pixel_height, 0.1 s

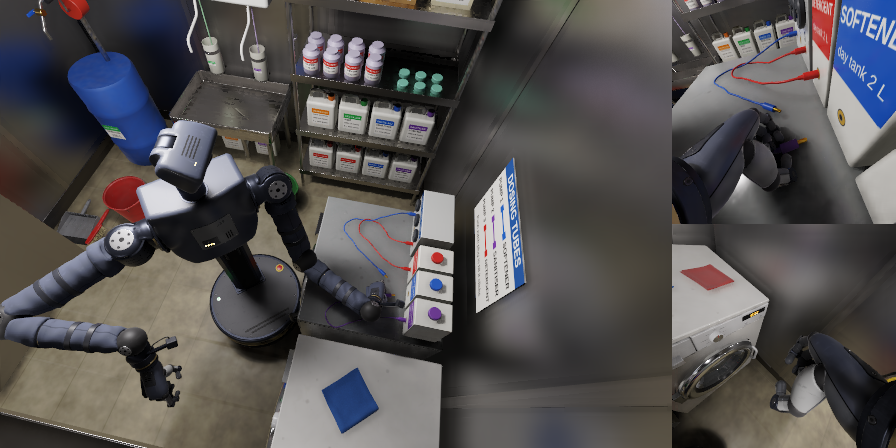R -431 1119 65, 25 97 4, 16 0 -99, 17, tips 17 24 106, 17 69 107, 6 44 74, -10 40 66, -22 39 59. L 250 1307 407, 40 92 2, 4 0 -100, 11, tips 18 -28 106, 17 -65 108, 6 -43 74, -10 -40 66, -21 -40 59. Base. Camera 1303, 3 87 49, 100 -4 0

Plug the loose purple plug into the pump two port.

R179384185500500500501t500500500i500500500m500500499r500500499l501500500 L385295000500500500496t500499500i501505500m500500500r500500499l500500499 B500500500
